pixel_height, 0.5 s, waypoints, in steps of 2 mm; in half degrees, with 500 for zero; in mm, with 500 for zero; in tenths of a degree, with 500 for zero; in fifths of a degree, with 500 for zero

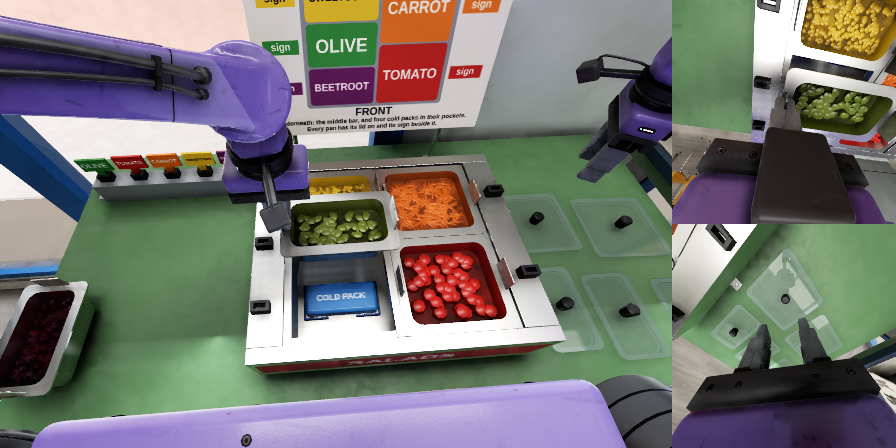R 426 387 361, 0 100 -1, 44 1 90, 40. L -80 383 249, 1 100 0, 100 -1 8, 3. Base. Head -4 58. Camera 1359, 0 85 53, 100 0 0

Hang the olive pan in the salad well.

R591163486 L280220483500500499497 B500500500 E500500
